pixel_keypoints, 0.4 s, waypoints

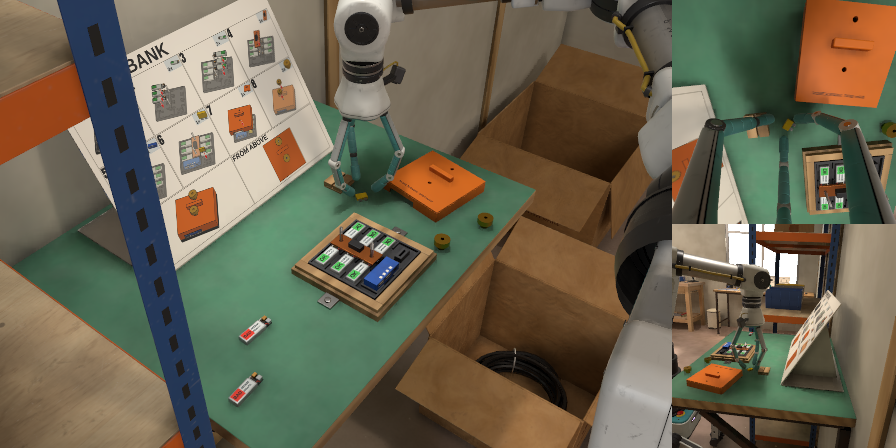R 41 -68 1144, 1 75 66, 28 63 -72, 34, tips 0 -24 199, 21 12 199, -20 11 199. Camera 1582, -1 -75 -66

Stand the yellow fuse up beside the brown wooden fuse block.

R525350502520430499528453506t500504500i496498500m503498500
